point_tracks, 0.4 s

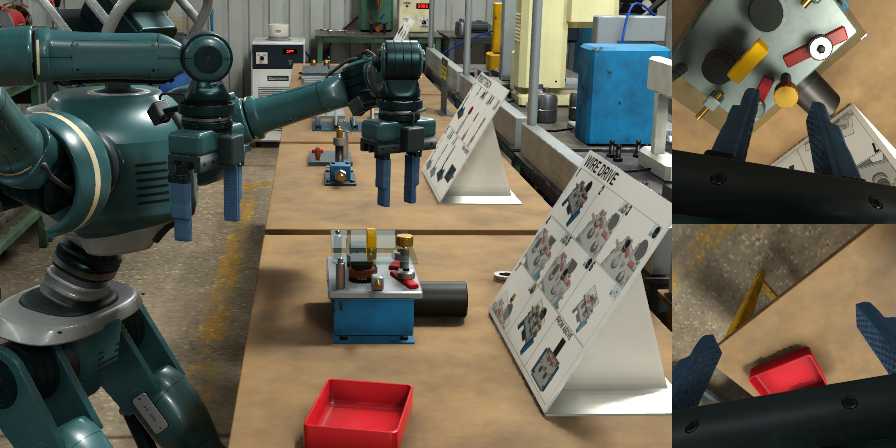R -162 -4 1427, -1 97 23, 42 -21 89, 110. L 94 -42 1731, -2 97 23, 83 -12 54, 40. Base. Camera 554, 1 -97 -23
0: (205.9, 126.7, 1.400)
1: (180.3, 231.1, 1.370)
2: (233.0, 210.1, 1.485)
10: (398.2, 118.5, 1.703)
11: (411.3, 193.7, 1.747)
12: (380.3, 197.7, 1.715)
base: (0.000, 0.000, 0.000)

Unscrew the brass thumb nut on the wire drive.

0: (205.7, 126.5, 1.400)
1: (180.1, 230.8, 1.370)
2: (232.8, 209.9, 1.485)
10: (408.9, 124.0, 1.701)
11: (423.2, 199.4, 1.743)
12: (390.7, 203.1, 1.715)
